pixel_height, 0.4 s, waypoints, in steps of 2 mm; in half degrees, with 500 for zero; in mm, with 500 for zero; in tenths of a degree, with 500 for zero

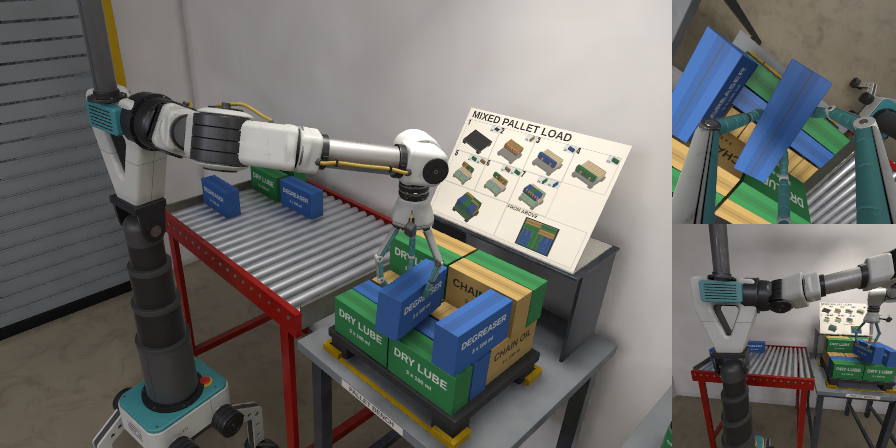R 152 631 941, 1 100 -2, -76 2 65, 76, tips 0 -42 204, 40 22 199, -40 23 200. Base. Camera 1674, 0 46 89, 100 0 0

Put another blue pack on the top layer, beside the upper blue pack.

R433287522499518499486t500509499i498494499m502494499 B500500500
